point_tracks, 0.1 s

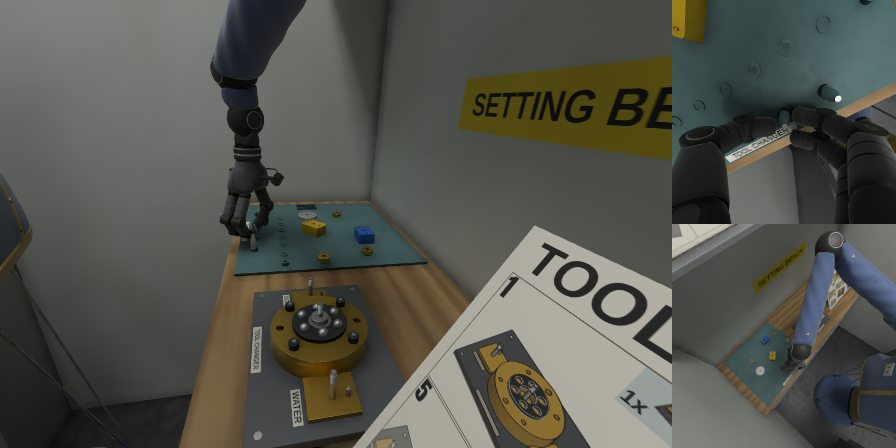R -206 20 745, -5 93 36, -37 32 -87, 16, tips 0 -20 159, 15 18 160, -15 18 160. Camera 328, 5 -93 -37
0: (248.4, 183.5, 0.702)
1: (255.4, 228.8, 0.761)
2: (246.5, 233.8, 0.730)
3: (0.000, -0.020, 0.159)
4: (0.015, 0.018, 0.160)
5: (-0.015, 0.018, 0.160)

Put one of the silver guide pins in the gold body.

0: (248.5, 185.7, 0.703)
1: (255.6, 230.7, 0.762)
2: (246.6, 235.9, 0.731)
3: (0.000, -0.021, 0.159)
